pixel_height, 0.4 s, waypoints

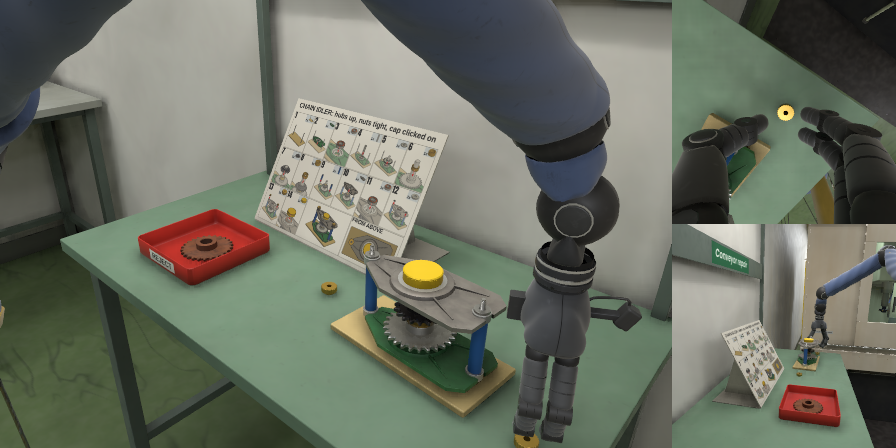R 240 492 509, -1 100 0, -27 0 -96, 41, tips 0 -32 176, 15 31 178, -15 31 178. Base. Camera 562, 0 44 90, 100 0 0

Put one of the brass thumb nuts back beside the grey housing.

R532409060500500499504t500498501i500503500m500502500 B500500500
